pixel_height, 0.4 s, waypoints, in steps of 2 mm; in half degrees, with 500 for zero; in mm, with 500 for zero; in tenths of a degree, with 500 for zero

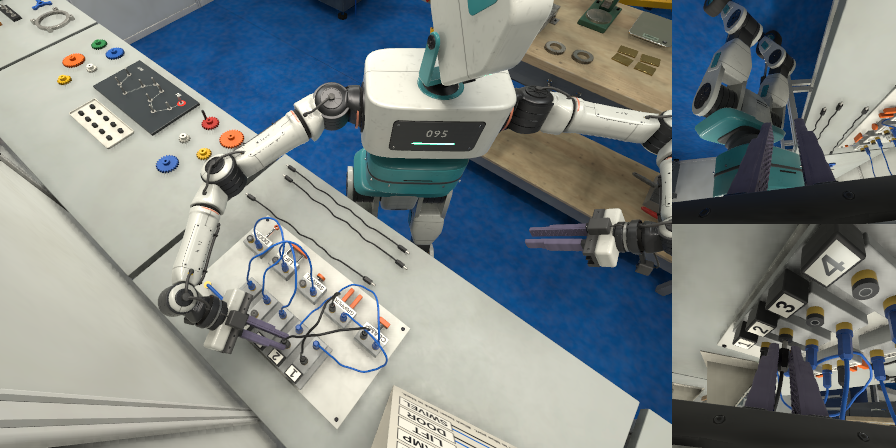R -129 838 154, 71 68 -18, 24 0 97, 14. L 493 743 382, -60 72 36, -53 -2 -85, 28. Base. Camera 1767, 0 87 49, 100 0 0

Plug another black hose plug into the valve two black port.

R280340463501501500486 L533237512 B500500500
